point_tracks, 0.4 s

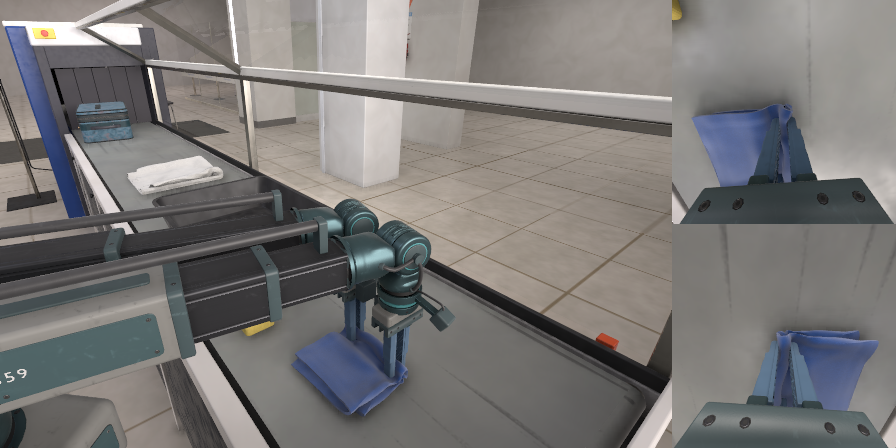R 103 248 663, 2 90 43, -79 28 -54, 15. L 38 211 744, 3 90 43, 79 -28 54, 10. Camera 529, -1 -91 -42
0: (396.9, 309.9, 0.611)
1: (400.6, 360.1, 0.672)
2: (386.6, 369.6, 0.654)
10: (354.1, 279.1, 0.693)
11: (360.1, 327.3, 0.752)
12: (348.4, 333.9, 0.736)

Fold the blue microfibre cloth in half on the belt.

0: (396.0, 308.0, 0.605)
1: (398.1, 360.1, 0.664)
2: (386.2, 368.0, 0.648)
10: (353.2, 276.2, 0.689)
11: (358.2, 325.3, 0.747)
12: (347.4, 331.2, 0.732)
